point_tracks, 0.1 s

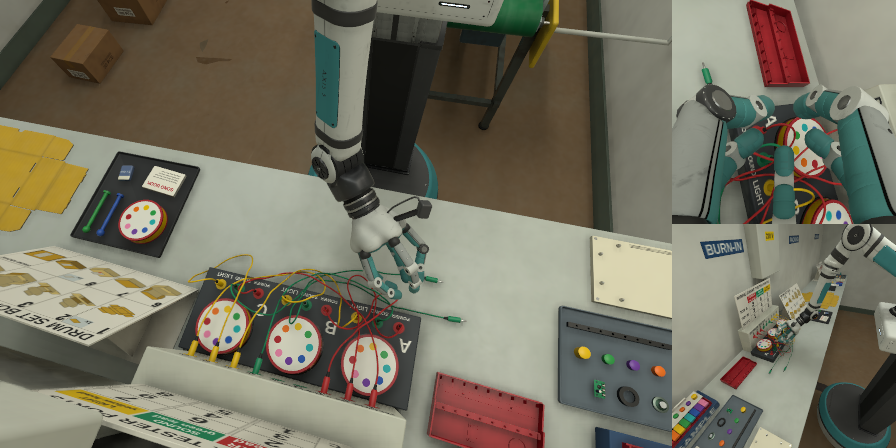R 123 106 629, 48 86 18, -87 48 3, 36, tips 0 -26 147, 25 -8 146, 16 21 147, -15 21 147, -25 -8 146. Base. Camera 819, -6 -39 -92
0: (372.5, 224.5, 0.607)
1: (417.0, 274.1, 0.628)
2: (389.5, 289.0, 0.630)
3: (0.000, -0.026, 0.147)
4: (0.025, -0.008, 0.146)
5: (0.016, 0.021, 0.147)
6: (-0.015, 0.021, 0.147)
7: (-0.025, -0.008, 0.146)
base: (0.000, 0.000, 0.000)

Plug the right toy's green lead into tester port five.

0: (380.1, 225.7, 0.626)
1: (427.2, 264.0, 0.660)
2: (404.3, 282.9, 0.658)
4: (0.026, -0.009, 0.146)
6: (-0.016, 0.021, 0.147)
